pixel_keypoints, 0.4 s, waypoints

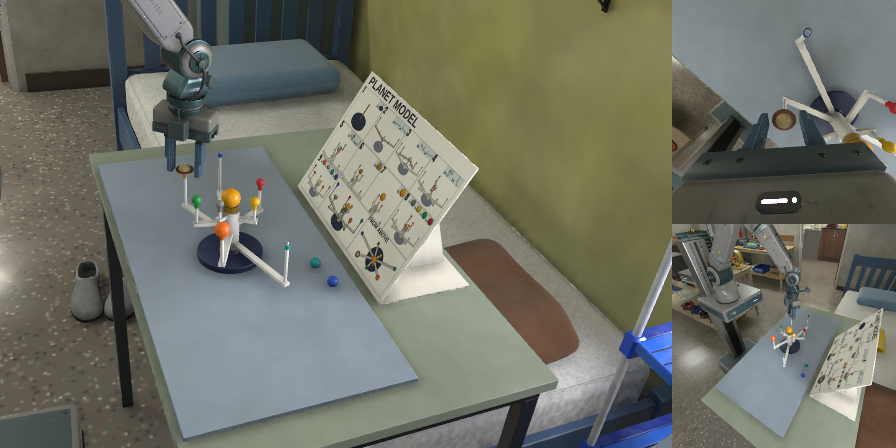R -287 -108 1417, -13 83 54, 97 22 -12, 44. Base. Camera 865, 9 -83 -56

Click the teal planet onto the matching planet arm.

R352310489336392489365402489 B500500500
